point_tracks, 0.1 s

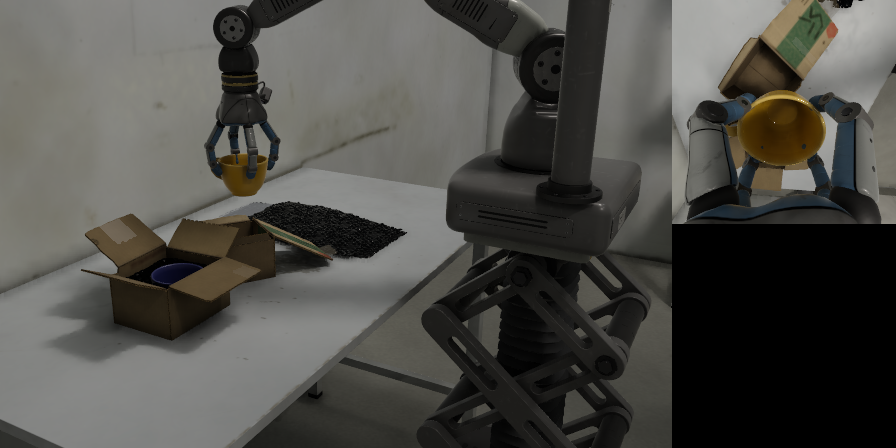R -156 -98 1255, 0 94 33, 39 31 -87, 72, tips 0 -47 123, 43 0 123, 0 39 123, -42 0 123. Camera 534, 0 -94 -33
0: (239.5, 94.1, 1.215)
1: (235.3, 158.8, 1.295)
2: (250.7, 171.8, 1.215)
3: (0.000, -0.047, 0.123)
4: (0.043, 0.000, 0.123)
5: (0.000, 0.039, 0.123)
6: (-0.042, 0.000, 0.123)

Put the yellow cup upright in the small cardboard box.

0: (236.0, 96.6, 1.229)
1: (229.6, 161.8, 1.300)
2: (248.5, 172.0, 1.238)
3: (0.000, -0.030, 0.120)
4: (0.012, 0.003, 0.114)
5: (0.000, 0.010, 0.113)
6: (-0.010, 0.003, 0.113)
